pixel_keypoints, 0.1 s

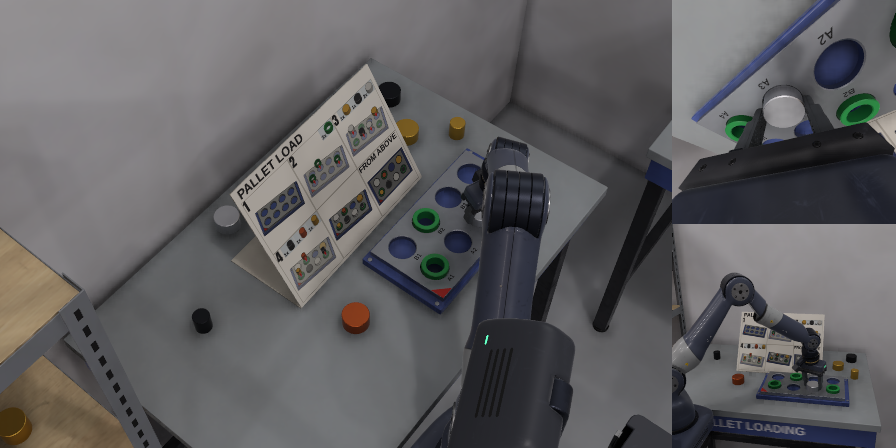R 304 -28 1928, -7 42 90, -86 43 -27, 55. Base. Camera 1616, -4 -58 -81

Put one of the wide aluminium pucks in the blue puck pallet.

R656440501655470500632489502 B500500500
